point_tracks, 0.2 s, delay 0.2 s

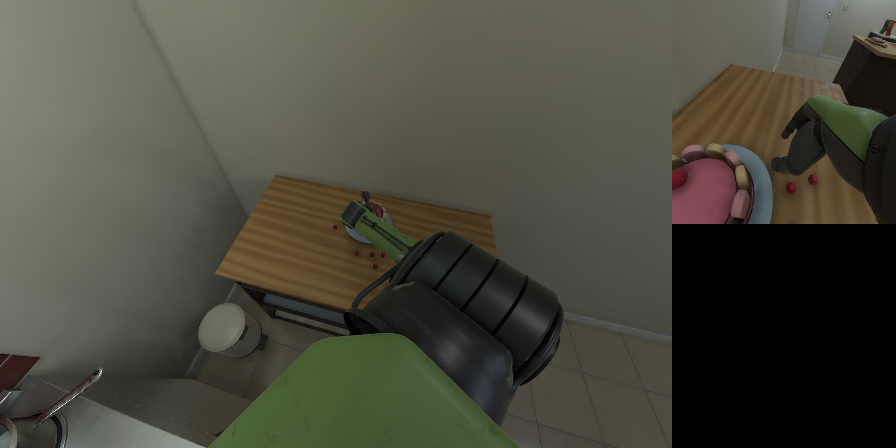R 185 42 828, 15 23 96, 90 36 -23, 21, tips 15 22 124, 15 72 126, 6 43 73, -10 41 66. Base. Camera 1689, 0 -58 -82
0: (387.6, 227.7, 0.712)
1: (379.8, 232.4, 0.832)
2: (390.4, 236.5, 0.823)
3: (0.015, 0.022, 0.124)
4: (0.015, 0.072, 0.126)
5: (0.006, 0.043, 0.073)
6: (-0.010, 0.041, 0.066)
base: (0.000, 0.000, 0.000)

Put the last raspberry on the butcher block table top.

0: (379.2, 200.5, 0.738)
1: (373.9, 209.2, 0.858)
2: (383.5, 214.2, 0.847)
3: (0.015, 0.021, 0.124)
4: (0.015, 0.072, 0.125)
5: (0.006, 0.044, 0.075)
